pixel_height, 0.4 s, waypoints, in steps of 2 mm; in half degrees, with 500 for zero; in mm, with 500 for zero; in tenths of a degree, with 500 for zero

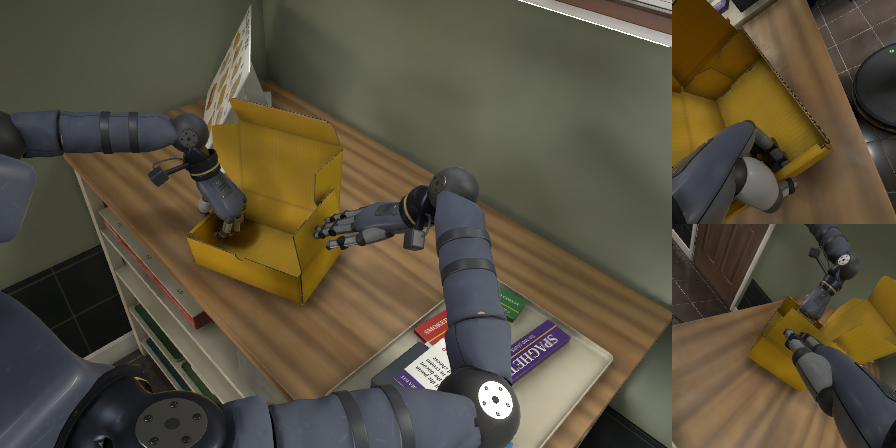R 74 654 652, -6 100 3, -89 -6 45, 29, tips 55 104 74, 27 144 97, 4 152 105, -18 145 98, -39 120 88. L -229 737 810, -27 95 15, -84 -31 44, 5, tips 15 -33 123, 18 -52 123, 4 -53 122, -12 -52 121, -27 -54 109. Base. Camera 1653, 2 66 75, 100 -3 0

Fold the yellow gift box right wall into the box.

R363259499499499499504t500500500i500500500m503507489r500500499l500503497 L215234454500500502495t505466484i501511496m501507498r500501500l500500500 B500500500
